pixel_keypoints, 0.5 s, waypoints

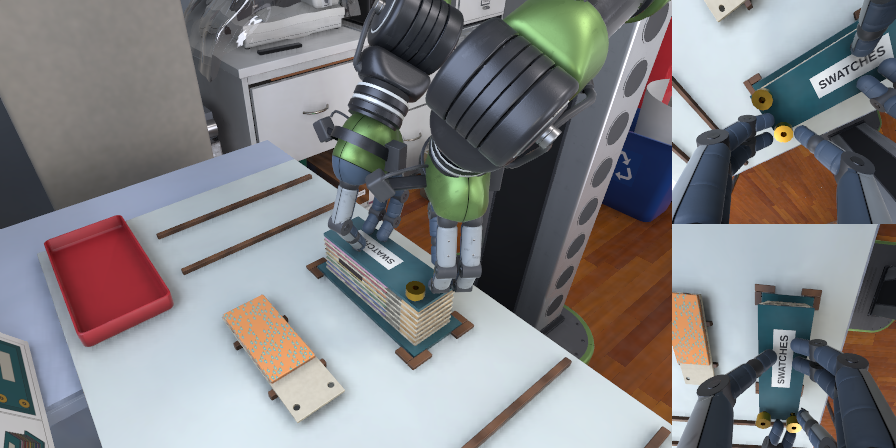R 38 11 571, 3 80 60, 69 -45 57, 15, tips 0 -16 144, 12 16 146, -12 16 146. L 117 47 510, 4 80 60, -2 -60 80, 22, tips 0 20 145, 12 -19 146, -12 -19 146. Base. Camera 446, -3 -80 -60

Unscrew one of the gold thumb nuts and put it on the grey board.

R531383505520525502540504507t500499500i500501501m500501500 L619421500603548492609579507t500497500i500510500m500505500 B500500500
